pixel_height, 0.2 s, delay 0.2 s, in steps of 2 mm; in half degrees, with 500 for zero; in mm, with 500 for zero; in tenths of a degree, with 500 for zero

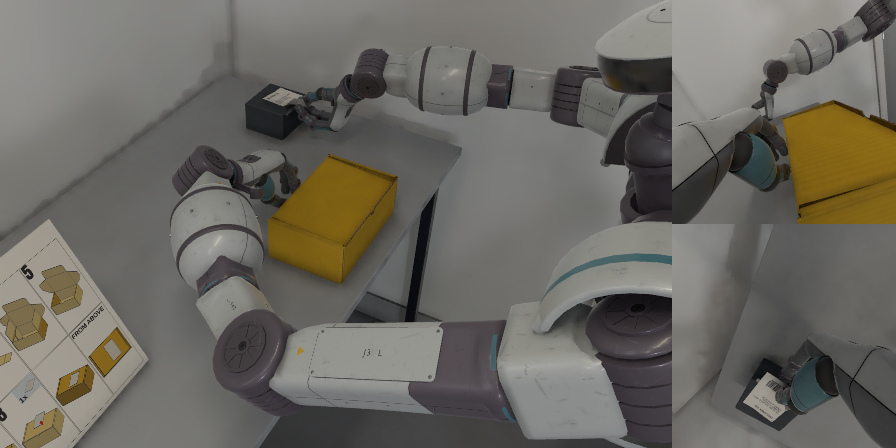R -40 926 1537, -83 21 52, 19 98 -9, 0, tips 23 51 153, 30 69 155, 6 61 151. L -69 930 1165, 35 91 20, -35 33 -88, 15, tips 20 -54 150, 30 -89 155, 6 -90 155. Base. Camera 1810, 3 65 76, 100 -4 0

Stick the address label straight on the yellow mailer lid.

R303104442500500500501t500512495i499495498m500497499 L283199440500500500499t500500500i500499500m500501500 B500500500
